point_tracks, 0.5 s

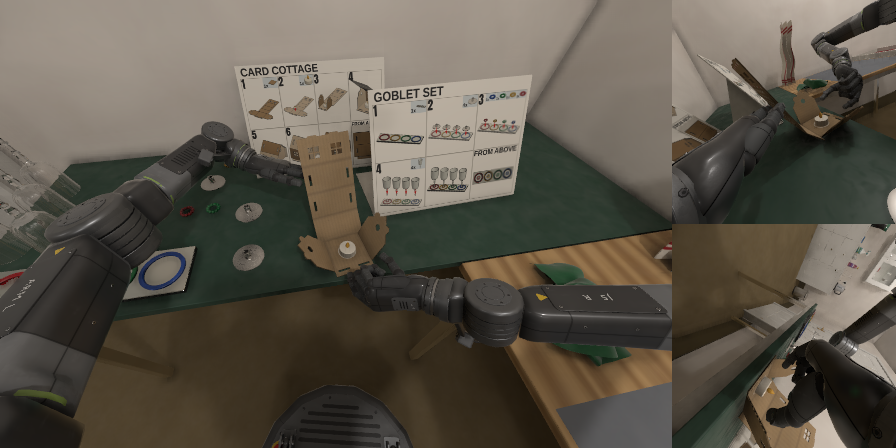R 64 93 486, -34 -45 82, -89 44 -13, 44, tips 12 4 124, 17 83 125, 5 43 77, -11 40 69, -22 39 60. L -115 -58 596, 38 84 39, -92 31 24, 30, tips 56 -103 75, 27 -143 97, 4 -153 102, -18 -144 98, -40 -122 87. Base. Head 3 40. Camera 473, -1 -64 -77
0: (398.4, 311.7, 0.387)
1: (379.1, 260.6, 0.490)
2: (352.3, 274.7, 0.482)
3: (0.012, 0.004, 0.124)
4: (0.017, 0.083, 0.125)
5: (0.005, 0.043, 0.077)
6: (-0.011, 0.040, 0.069)
7: (-0.022, 0.039, 0.060)
10: (266.6, 155.7, 0.549)
11: (281.4, 203.6, 0.602)
12: (298.5, 197.2, 0.589)
13: (0.056, -0.103, 0.075)
14: (0.027, -0.143, 0.097)
15: (0.004, -0.153, 0.102)
16: (-0.018, -0.144, 0.098)
17: (-0.040, -0.122, 0.087)
base: (0.000, 0.000, 0.000)
head: (0.053, 0.699)

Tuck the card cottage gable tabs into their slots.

0: (398.4, 311.7, 0.387)
1: (382.3, 258.9, 0.491)
2: (349.0, 276.5, 0.481)
3: (0.011, -0.009, 0.123)
4: (0.019, 0.088, 0.125)
5: (0.005, 0.045, 0.081)
6: (-0.012, 0.040, 0.074)
7: (-0.021, 0.039, 0.060)
10: (266.5, 155.7, 0.549)
11: (281.4, 203.6, 0.602)
12: (298.4, 197.2, 0.590)
14: (0.026, -0.142, 0.097)
17: (-0.039, -0.123, 0.085)
